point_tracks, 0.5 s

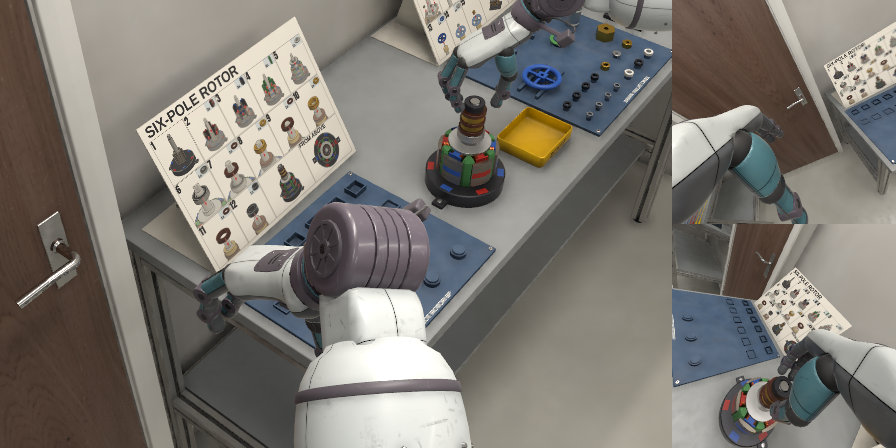R 258 -229 1686, 0 69 73, -100 1 -1, 48, tips 22 24 154, 34 92 155, 9 92 155. L -63 123 1004, 0 70 72, 86 37 -36, 119, tips 21 14 152, 30 -130 154, 6 -130 154. Camera 1242, 0 -70 -72
0: (484.2, 43.2, 1.599)
1: (495.1, 97.5, 1.686)
2: (458.0, 98.0, 1.686)
3: (0.022, 0.024, 0.154)
4: (0.034, 0.092, 0.155)
5: (0.009, 0.092, 0.155)
10: (271.9, 262.2, 0.918)
11: (331.7, 363.0, 0.979)
12: (224.7, 310.1, 1.029)
13: (0.021, 0.014, 0.152)
14: (0.030, -0.130, 0.154)
15: (0.006, -0.130, 0.154)

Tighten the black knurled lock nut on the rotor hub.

0: (483.9, 42.1, 1.601)
1: (486.7, 88.8, 1.705)
2: (464.9, 105.8, 1.669)
4: (0.034, 0.093, 0.155)
10: (271.7, 262.5, 0.919)
11: (331.5, 363.2, 0.980)
12: (224.6, 310.4, 1.029)
